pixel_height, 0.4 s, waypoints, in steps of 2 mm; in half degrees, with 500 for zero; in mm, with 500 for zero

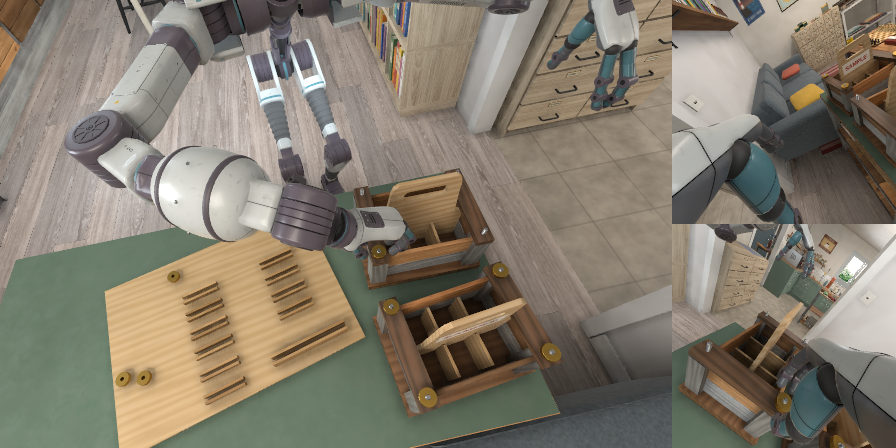R 41 610 292, 4 100 0, 96 -4 26, 40, tips 21 27 153, 34 88 155, 9 88 154. L 477 477 605, 1 100 0, -34 0 94, 119, tips 21 14 152, 30 -130 154, 6 -130 154. Camera 1523, -6 86 50, 100 7 0

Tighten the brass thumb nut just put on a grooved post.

R377247456500423500475t501514500i500485500m500486500 L576080523500500500500
